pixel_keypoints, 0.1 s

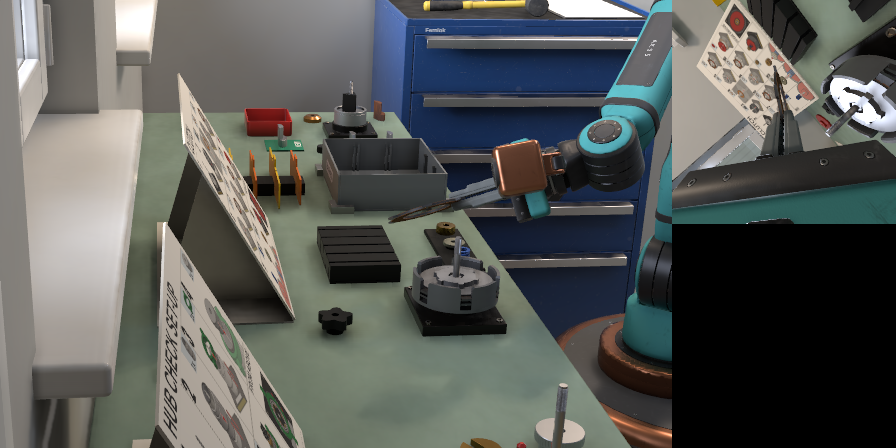R 178 -34 1625, -94 29 20, 27 96 -12, 3. Base. Camera 676, 3 -94 -34

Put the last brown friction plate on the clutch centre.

R729453480644469474646488477 B500500500
